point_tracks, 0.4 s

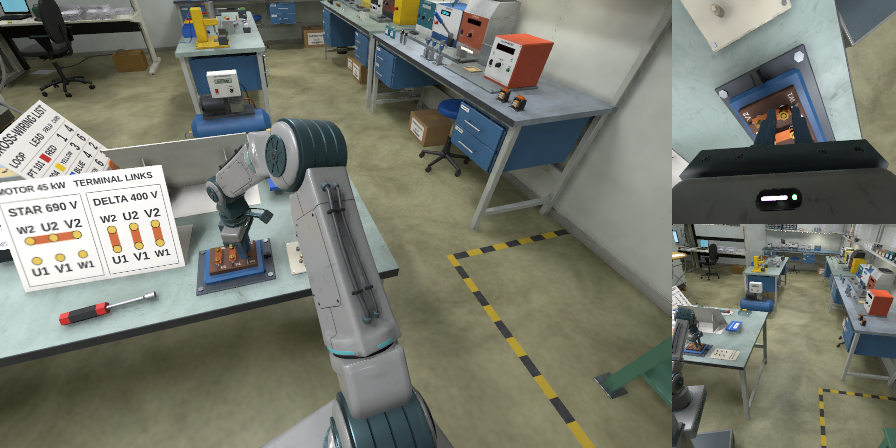R -257 77 871, 0 73 68, -7 68 -73, 21. Base. Camera 722, 0 -73 -68
0: (235.0, 218.9, 0.790)
1: (246.4, 244.9, 0.886)
2: (242.3, 255.7, 0.856)
base: (0.000, 0.000, 0.000)

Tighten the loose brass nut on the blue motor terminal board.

0: (235.2, 218.9, 0.789)
1: (239.9, 247.0, 0.880)
2: (249.2, 253.8, 0.862)
